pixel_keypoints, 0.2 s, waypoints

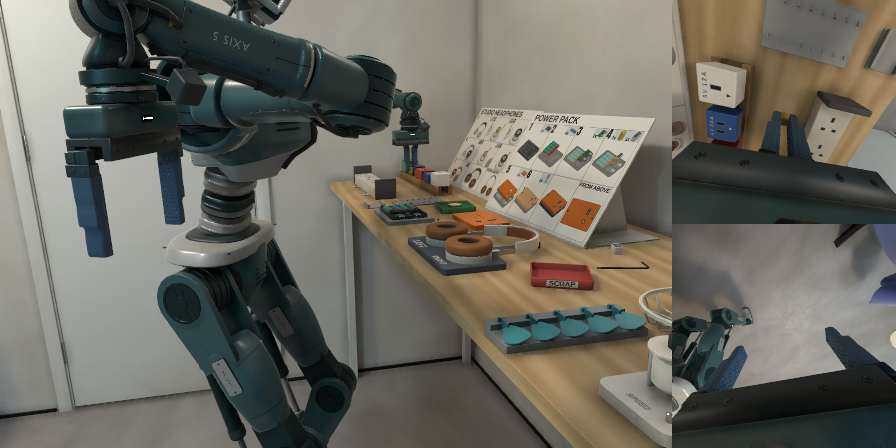R -196 3 532, 4 97 24, -27 25 -93, 110. L 246 -188 1743, 5 97 24, -98 9 -16, 10. Base. Camera 1200, -4 -97 -24

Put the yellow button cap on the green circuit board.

R288322500 L573357453570414454576413453 B500500500
